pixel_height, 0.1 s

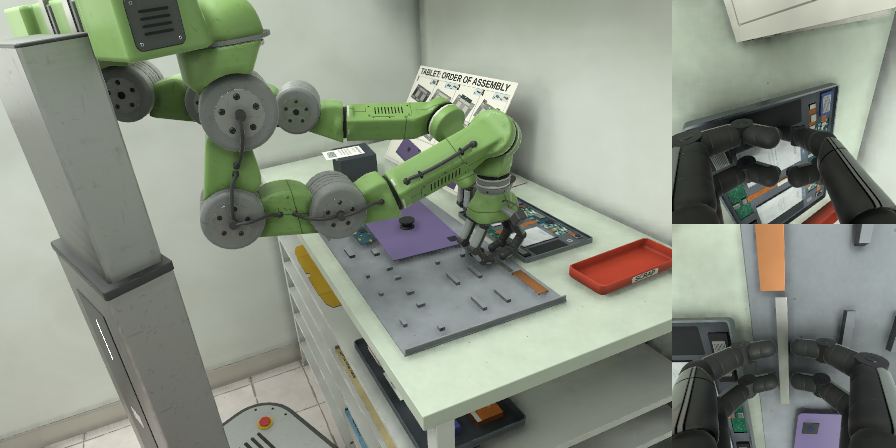R 246 535 842, 0 100 0, -94 0 -33, 11, tips 18 -14 131, 18 14 131, -18 13 131, -18 -14 131. L 308 521 1040, 47 88 3, 87 -47 18, 0, tips 0 0 147, 18 -11 108, -18 -11 108, -18 11 108. Base. Camera 540, -6 45 89, 99 12 0

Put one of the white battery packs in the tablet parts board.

R491255010500500500501t500499500i500501500m500500500r500500500 L492209011500500502500t502497499i500500500m500500500r500500501 B500500500
